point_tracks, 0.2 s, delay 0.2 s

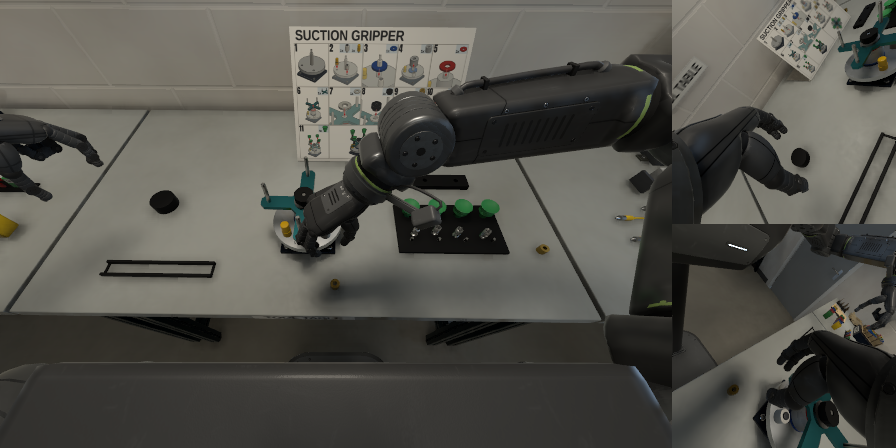R -9 32 388, 0 54 84, -96 23 -15, 33, tips 13 17 104, 20 62 105, 5 62 105, -8 34 56, -18 33 51. L -398 -72 367, 0 54 84, -42 76 -49, 64, tips 12 -1 105, 20 -78 105, 5 -78 105, -9 -34 56, -18 -33 50. Base. Head 0 57. Camera 492, 0 -54 -84
0: (327.5, 195.4, 0.287)
1: (345.4, 239.4, 0.392)
2: (312.9, 247.6, 0.384)
3: (0.013, 0.017, 0.104)
4: (0.020, 0.062, 0.105)
5: (0.005, 0.062, 0.105)
6: (-0.008, 0.034, 0.056)
7: (-0.018, 0.033, 0.051)
10: (-34.1, 96.2, 0.266)
11: (38.9, 194.6, 0.346)
12: (93.0, 156.9, 0.388)
13: (0.012, -0.001, 0.105)
14: (0.020, -0.078, 0.105)
15: (0.005, -0.078, 0.105)
16: (-0.009, -0.034, 0.056)
17: (-0.018, -0.033, 0.050)
base: (0.000, 0.000, 0.000)
head: (0.001, 0.999)

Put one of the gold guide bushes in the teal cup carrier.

0: (334.1, 245.5, 0.359)
1: (346.7, 268.8, 0.467)
2: (321.5, 282.1, 0.453)
3: (0.012, 0.016, 0.104)
7: (-0.018, 0.033, 0.050)
10: (-34.1, 96.0, 0.266)
11: (38.7, 194.6, 0.346)
12: (93.1, 156.6, 0.388)
14: (0.019, -0.078, 0.105)
